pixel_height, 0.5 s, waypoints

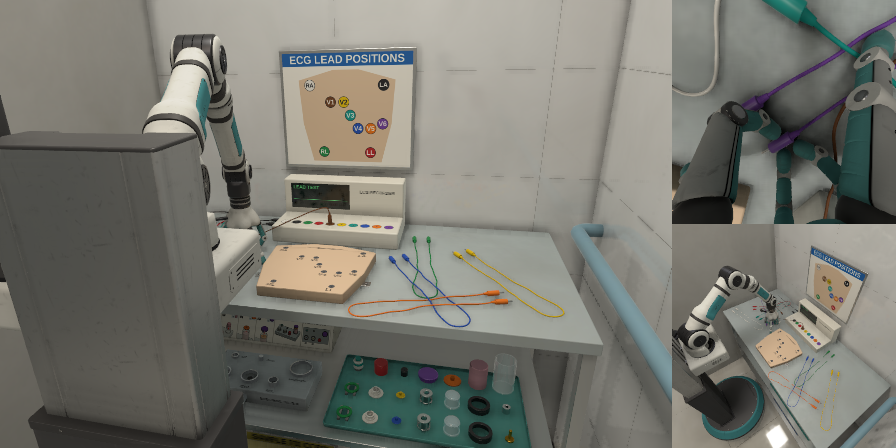R -290 571 1297, 0 100 0, 60 0 80, 22, tips 0 -19 132, 110 -36 131, 11 15 132, -11 15 132, -113 -37 129. Base. Camera 570, -1 35 94, 100 3 0

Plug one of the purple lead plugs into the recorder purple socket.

R244252000500499500490t500506500i502499497m497496500r503496500l500500500 B500500500
